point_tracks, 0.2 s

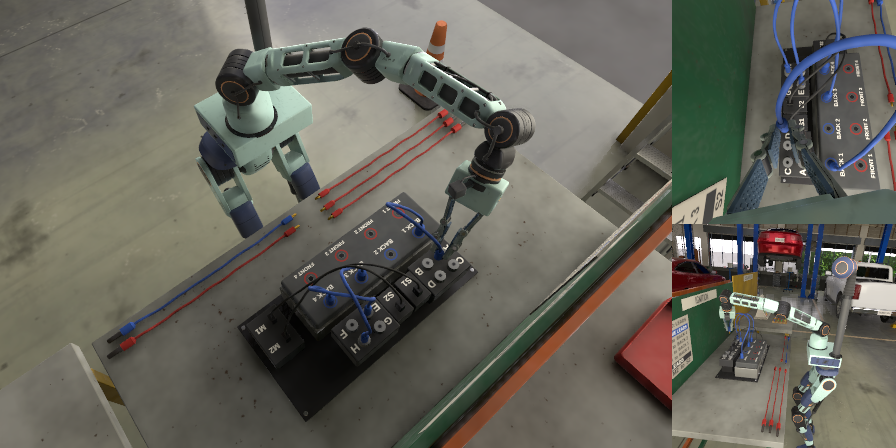R 229 47 945, -27 77 58, -81 -51 30, 16. Base. Camera 1161, -1 -50 -87
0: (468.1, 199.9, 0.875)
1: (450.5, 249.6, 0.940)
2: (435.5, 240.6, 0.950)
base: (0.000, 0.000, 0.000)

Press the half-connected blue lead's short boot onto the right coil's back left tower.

0: (462.5, 208.2, 0.873)
1: (441.8, 256.3, 0.938)
2: (430.9, 249.1, 0.946)
